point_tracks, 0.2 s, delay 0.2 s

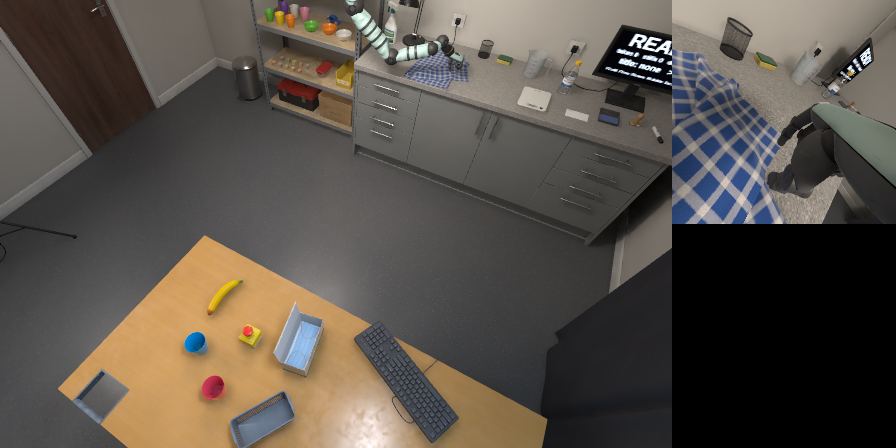R 778 -1014 2368, 10 59 80, 99 -13 -3, 24, tips 15 19 124, 23 73 125, 5 43 74, -11 40 66, -27 37 59. Base. Camera 1442, 0 -59 -80
0: (456.9, 50.5, 2.271)
1: (450.4, 68.7, 2.368)
2: (457.1, 67.7, 2.367)
3: (0.015, 0.019, 0.124)
4: (0.023, 0.073, 0.125)
5: (0.005, 0.043, 0.074)
6: (-0.011, 0.040, 0.066)
7: (-0.027, 0.037, 0.059)
base: (0.000, 0.000, 0.000)

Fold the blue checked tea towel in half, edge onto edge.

0: (464.4, 54.9, 2.260)
1: (456.0, 69.8, 2.372)
2: (462.9, 69.9, 2.368)
5: (0.005, 0.044, 0.075)
6: (-0.012, 0.040, 0.065)
7: (-0.027, 0.038, 0.059)
